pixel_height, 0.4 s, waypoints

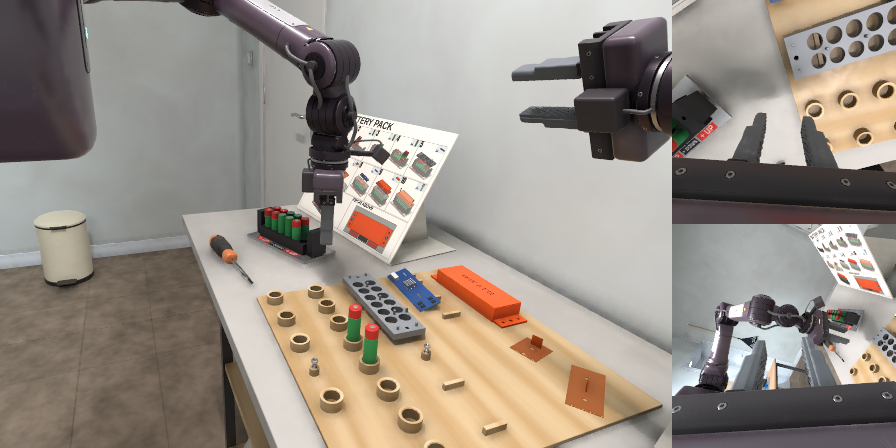R 207 21 491, -50 8 86, 41 90 15, 36. L -4 284 743, 0 100 0, 0 0 -100, 36. Base. Camera 389, 2 34 94, 100 -5 0

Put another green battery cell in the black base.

R530093368500500500499 L352272104500500500500 B500500500
